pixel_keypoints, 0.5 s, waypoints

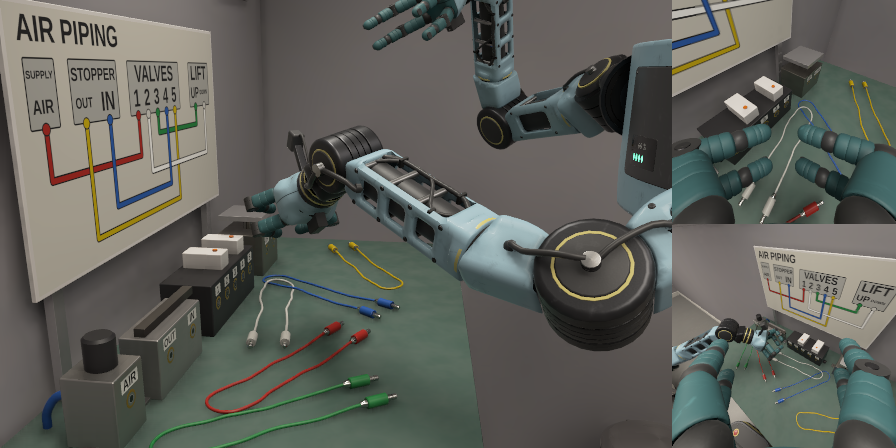R 99 -309 936, -74 59 -33, -50 -14 85, 112, tips 19 -66 131, 19 66 131, -19 66 131, -19 -66 131. L -80 -2 876, -42 33 85, 87 -13 48, 22, tips 19 19 109, 19 -19 109, -19 -19 109, -19 19 109. Base. Camera 380, 0 -97 -25

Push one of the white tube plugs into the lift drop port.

R612156500587198500538216500 L476451500457494499433499501t500500501i500500500m500500500r500500500 B539466546
